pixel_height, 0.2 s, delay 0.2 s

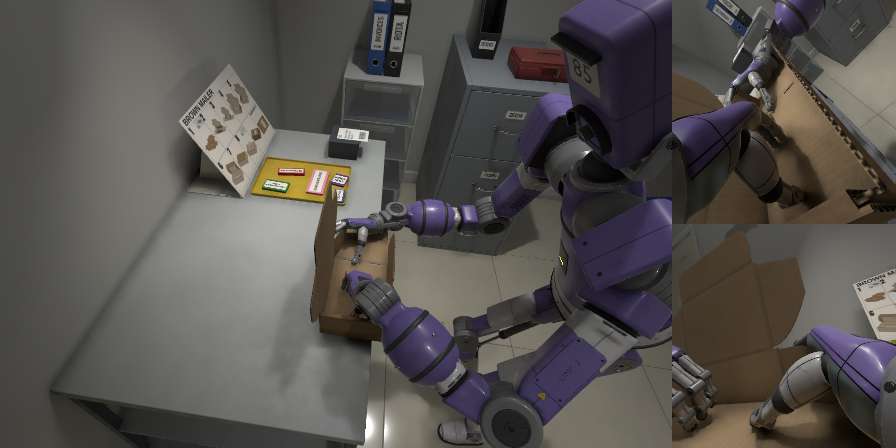R 44 775 663, -48 38 -79, -80 -55 21, 85, tips 29 0 124, 21 100 126, 4 100 125, -13 100 122. L 76 788 504, -28 96 6, -10 3 -99, 64, tips 13 -6 124, 21 -85 125, 4 -85 125, -12 -86 121. Base. Camera 805, 3 71 70, 100 -4 0

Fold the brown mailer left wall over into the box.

R340248026498491471510t485483495i501498500m500500500r500500500 L350305003500500499496t505495501i501500501m500500500r500500500 B500500500
